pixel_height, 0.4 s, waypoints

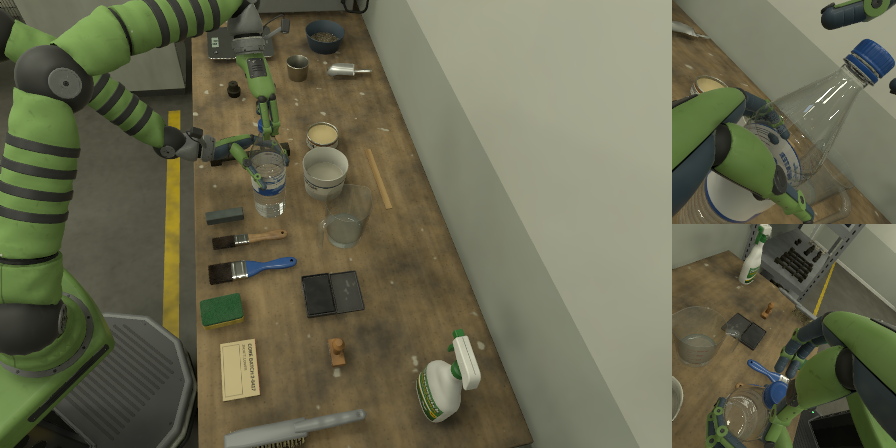R -104 684 744, 0 100 -1, 30 -1 -96, 62, tips 10 -3 144, 24 74 144, 6 74 144. L -94 828 721, 80 34 -49, -53 1 -85, 82, tips 16 6 148, 23 -90 144, 5 -92 145. Camera 1002, 7 82 57, 100 -8 0

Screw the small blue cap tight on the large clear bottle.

R265121318500500500490t505510502i500500500m500500500 L271172174499500501485t503475503i498524499m499512498
